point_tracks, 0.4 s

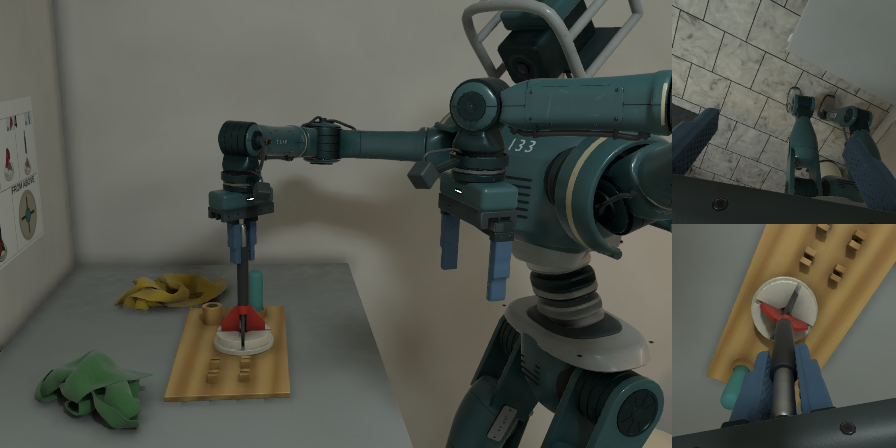R -168 55 1235, -2 97 26, -70 17 -69, 20. L 168 62 854, -1 97 25, -30 -24 92, 110. Base. Camera 1401, 1 -97 -25
0: (240.3, 188.3, 1.205)
1: (250.2, 251.4, 1.249)
2: (232.4, 255.9, 1.221)
10: (476.5, 178.2, 0.823)
11: (446.6, 257.9, 0.914)
12: (497.4, 290.6, 0.794)
base: (0.000, 0.000, 0.000)

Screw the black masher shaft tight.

0: (240.0, 188.3, 1.204)
1: (256.2, 254.2, 1.232)
2: (226.5, 253.0, 1.237)
10: (476.6, 178.1, 0.823)
11: (446.7, 257.8, 0.914)
12: (497.5, 290.5, 0.794)
